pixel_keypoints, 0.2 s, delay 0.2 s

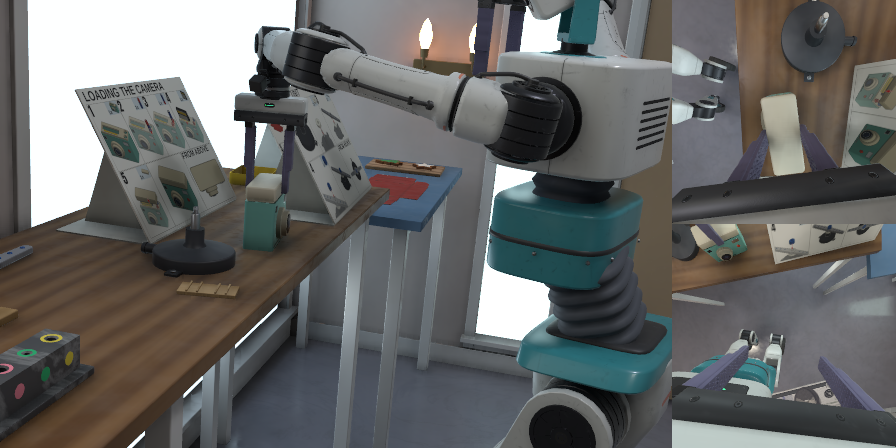R 299 -291 1546, -8 97 25, 56 -17 81, 128. L -129 -73 1544, -7 96 25, -99 -9 7, 55. Base. Camera 430, 8 -97 -25

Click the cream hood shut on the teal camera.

R665169500 L434349501412442501449446501 B500500500
